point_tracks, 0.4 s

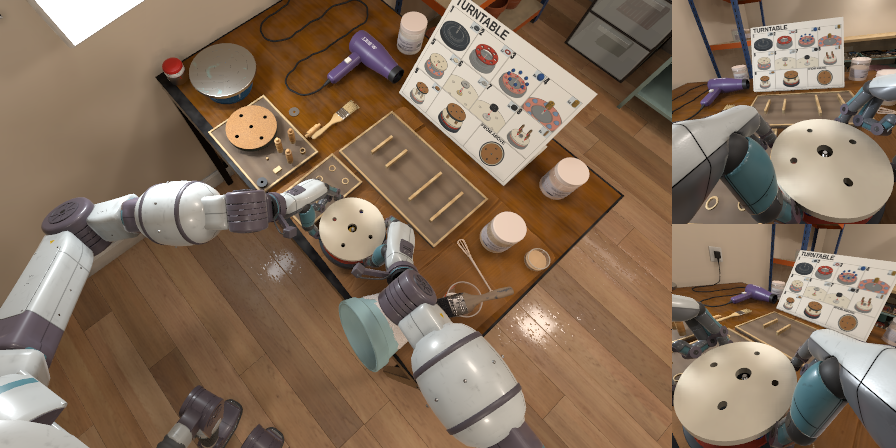R 102 45 926, -31 7 95, 49 -84 22, 54, tips 19 9 153, 21 110 155, 9 55 83. L -16 -17 951, 42 46 78, -49 84 -23, 54, tips 20 -7 153, 20 -108 155, 8 -54 91. Base. Camera 1695, -1 -34 -94
0: (398.9, 239.9, 0.812)
1: (369.1, 253.9, 0.918)
2: (382.7, 228.7, 0.934)
3: (0.019, 0.009, 0.153)
4: (0.021, 0.110, 0.155)
5: (0.009, 0.055, 0.083)
10: (306.0, 191.7, 0.857)
11: (321.4, 228.4, 0.942)
12: (335.6, 204.2, 0.959)
13: (0.020, -0.007, 0.153)
14: (0.020, -0.108, 0.155)
15: (0.008, -0.054, 0.091)
base: (0.000, 0.000, 0.000)

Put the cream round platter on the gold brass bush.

0: (399.3, 240.3, 0.812)
1: (369.3, 254.5, 0.917)
2: (383.1, 228.8, 0.934)
3: (0.020, 0.007, 0.153)
4: (0.022, 0.111, 0.155)
10: (306.5, 192.0, 0.857)
11: (321.2, 229.6, 0.942)
12: (336.7, 203.4, 0.961)
13: (0.021, -0.003, 0.153)
14: (0.021, -0.113, 0.155)
